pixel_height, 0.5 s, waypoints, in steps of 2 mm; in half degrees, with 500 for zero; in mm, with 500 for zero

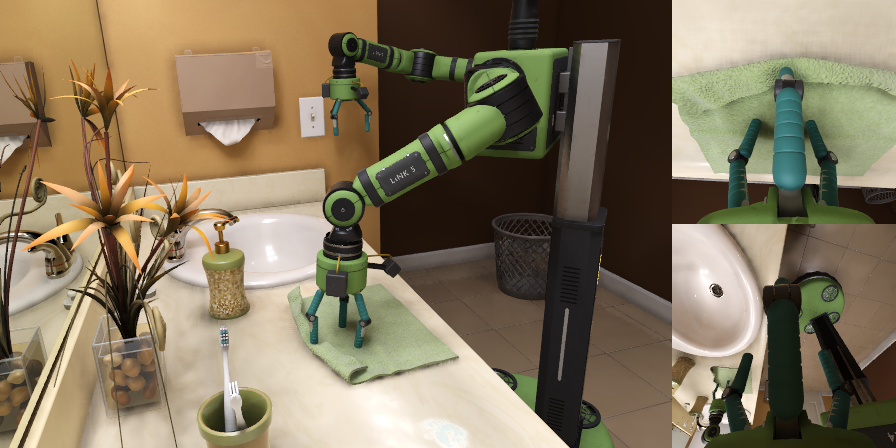R 20 218 1452, 0 100 0, 49 0 87, 102. L -13 457 777, -8 100 -3, -78 -4 63, 75. Camera 1272, -1 32 95, 100 4 0

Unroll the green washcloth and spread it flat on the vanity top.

R345131527 L332340402501500497527
